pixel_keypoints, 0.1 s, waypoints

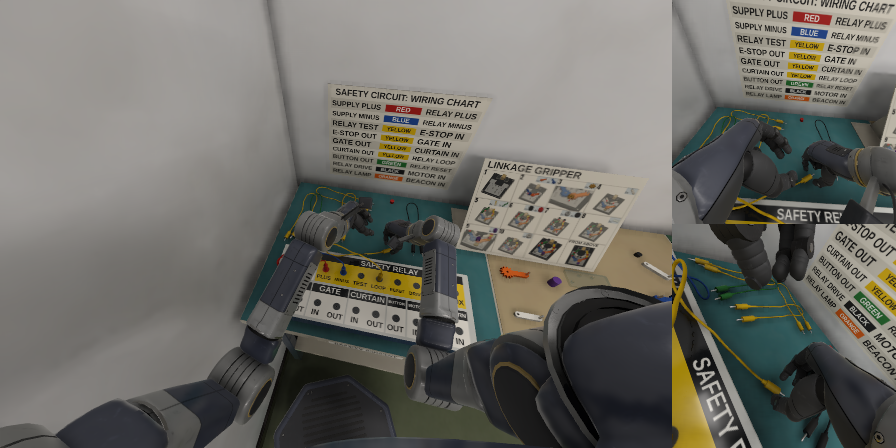R 177 74 800, -8 65 76, -36 -73 58, 12, tips 15 27 124, 15 66 126, 6 43 74, -10 40 66, -22 39 59. L 91 6 678, 64 42 64, 14 76 -63, 25, tips 15 -27 125, 23 -67 125, 7 -67 125, -10 -40 66, -21 -39 59. Base. Head -11 52. Camera 707, 0 -62 -78

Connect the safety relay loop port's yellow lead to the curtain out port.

R562497503555536506551528499t500499500i500500500m500500500r500501500l501500500 L504472501533511500530493500t500500500i500500500m500500500r500500500l500500499 B500500500 E500500
